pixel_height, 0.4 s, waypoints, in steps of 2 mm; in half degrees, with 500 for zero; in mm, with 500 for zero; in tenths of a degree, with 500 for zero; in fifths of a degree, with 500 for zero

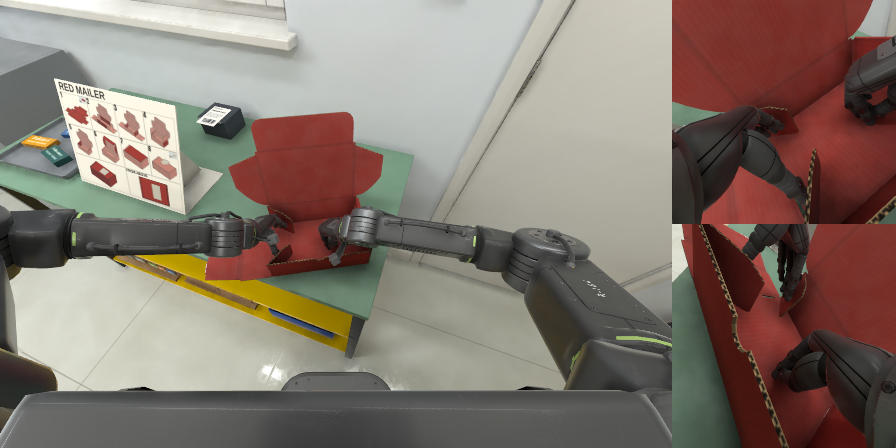R -15 588 348, 0 100 0, -67 0 74, 0, tips 12 42 102, 18 38 104, 6 41 104, -11 42 102, -23 44 92. L -144 557 347, 29 96 0, 0 0 -100, 81, tips 11 11 103, 17 -86 105, 3 -89 105, -11 -90 102, -23 -85 87. Base. Head 0 54. Camera 1361, 0 81 58, 100 0 0

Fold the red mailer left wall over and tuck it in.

R330246383499500500500t505527482i498484491m498491495r500501500l500500500 L291237402500500500500t503500500i502493498m500499501r500500500l499498498 E500500
